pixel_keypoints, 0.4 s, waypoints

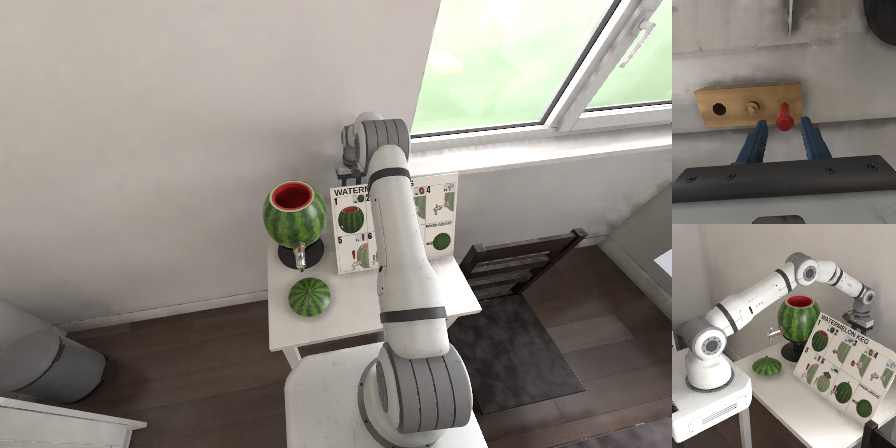R 57 -133 1049, 0 64 76, -98 14 -12, 40. Base. Head -10 50. Camera 837, 0 -64 -77

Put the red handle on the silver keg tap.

R515416515 B500500500
